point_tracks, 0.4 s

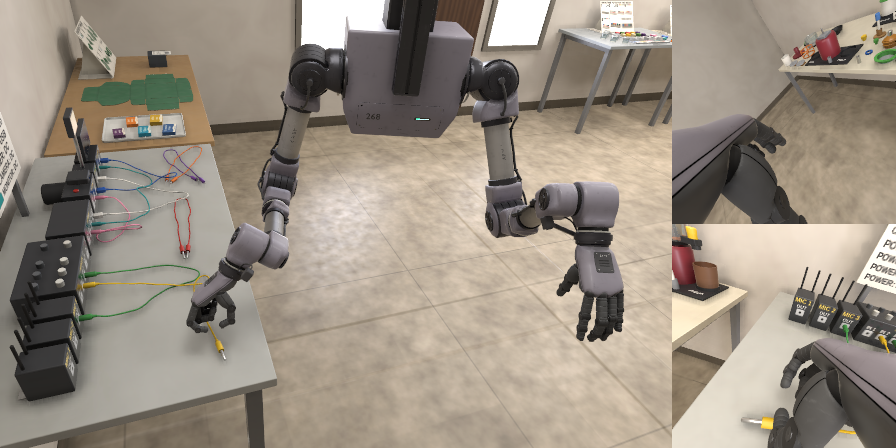R -282 246 1074, 8 96 28, -97 14 -19, 13, tips 16 27 108, 23 66 109, 5 43 74, -11 40 66, -27 38 59. L 470 174 915, -6 82 57, -1 -57 82, 96, tips 15 12 123, 26 -106 124, 5 -106 125, -16 -106 122, -40 -102 103. Base. Camera 897, 6 -82 -57
0: (205.1, 281.3, 1.041)
1: (220.5, 327.7, 1.077)
2: (206.2, 330.2, 1.071)
3: (0.016, 0.027, 0.108)
4: (0.023, 0.066, 0.109)
5: (0.005, 0.043, 0.074)
6: (-0.011, 0.040, 0.066)
7: (-0.027, 0.038, 0.059)
10: (595.9, 264.5, 0.846)
11: (560.4, 290.7, 0.963)
12: (586.0, 333.6, 0.867)
13: (0.015, 0.012, 0.123)
14: (0.026, -0.106, 0.124)
15: (0.005, -0.106, 0.125)
16: (-0.016, -0.106, 0.122)
17: (-0.040, -0.102, 0.103)
base: (0.000, 0.000, 0.000)

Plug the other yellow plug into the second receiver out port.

0: (207.2, 291.7, 1.061)
1: (222.1, 336.9, 1.098)
2: (207.8, 339.4, 1.091)
4: (0.022, 0.066, 0.109)
7: (-0.027, 0.038, 0.060)
10: (596.1, 264.4, 0.846)
11: (560.6, 290.7, 0.962)
12: (586.1, 333.6, 0.867)
14: (0.026, -0.105, 0.124)
